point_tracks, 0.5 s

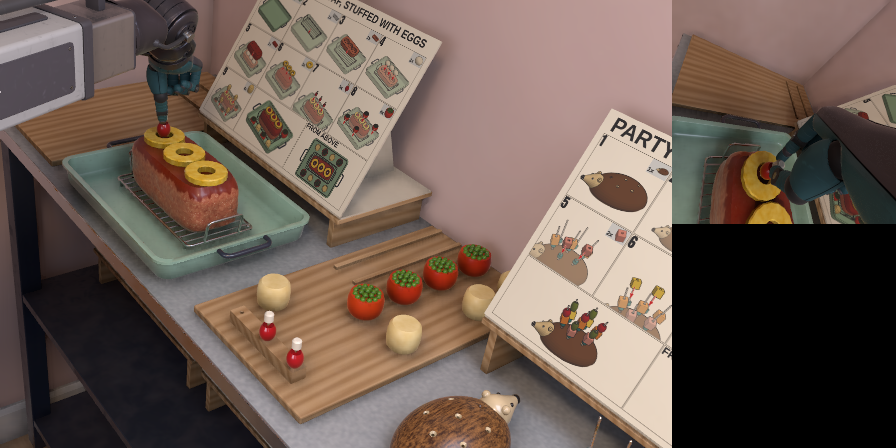R -271 -175 1355, -11 83 54, -5 -55 83, 0, tips 17 41 121, 17 62 122, 7 32 70, -8 29 64, -17 31 56. Base. Camera 731, 12 -85 -52
0: (163.1, 39.8, 1.290)
1: (162.6, 114.8, 1.347)
2: (164.1, 109.1, 1.363)
3: (0.017, 0.041, 0.121)
4: (0.017, 0.062, 0.122)
5: (0.007, 0.032, 0.070)
6: (-0.008, 0.029, 0.064)
7: (-0.017, 0.031, 0.056)
base: (0.000, 0.000, 0.000)

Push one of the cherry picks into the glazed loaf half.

0: (163.2, 42.8, 1.293)
1: (162.6, 117.5, 1.350)
2: (164.2, 111.8, 1.366)
3: (0.020, 0.056, 0.114)
4: (0.018, 0.046, 0.118)
5: (0.007, 0.032, 0.071)
6: (-0.008, 0.029, 0.063)
7: (-0.016, 0.031, 0.057)
